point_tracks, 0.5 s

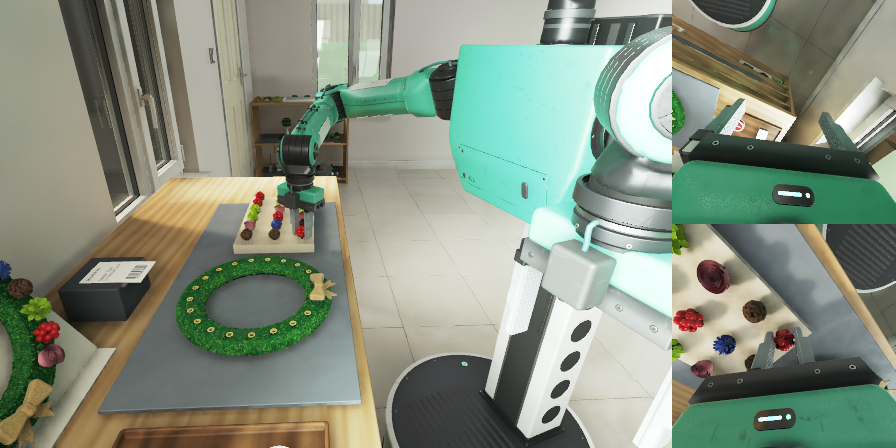R -86 18 965, 0 90 43, 85 23 -47, 28. L 191 114 304, 0 90 43, 35 40 -84, 110. Base. Camera 485, 1 -90 -43
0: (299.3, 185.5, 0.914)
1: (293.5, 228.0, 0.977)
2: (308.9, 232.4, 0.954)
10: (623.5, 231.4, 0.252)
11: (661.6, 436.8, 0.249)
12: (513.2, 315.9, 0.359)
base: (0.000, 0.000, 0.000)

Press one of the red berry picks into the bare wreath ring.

0: (299.1, 166.8, 0.894)
1: (297.7, 212.5, 0.951)
2: (304.2, 214.2, 0.941)
10: (623.8, 231.5, 0.252)
11: (661.9, 436.9, 0.249)
12: (513.4, 316.0, 0.359)
